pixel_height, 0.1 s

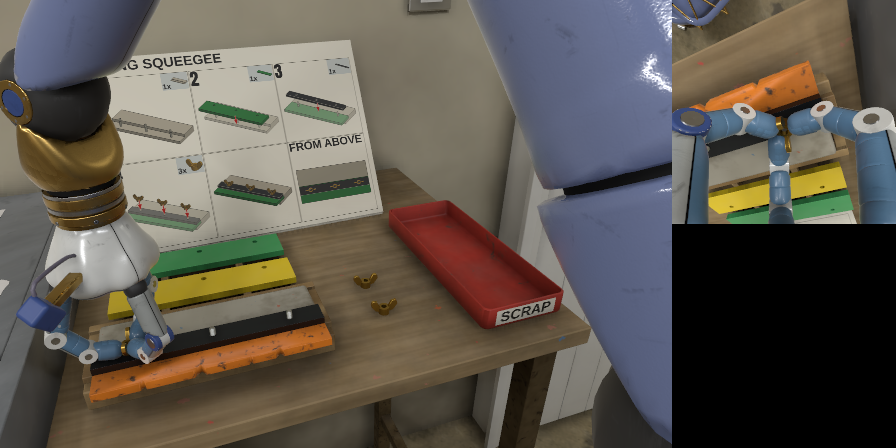R -209 329 371, 0 100 0, -83 0 55, 9, tips 0 -13 129, 12 5 131, -11 2 130. Base. Camera 381, -1 46 89, 100 2 0

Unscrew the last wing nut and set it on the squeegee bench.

R130349051500438500491t500502499i489495493m510501494 B500500500
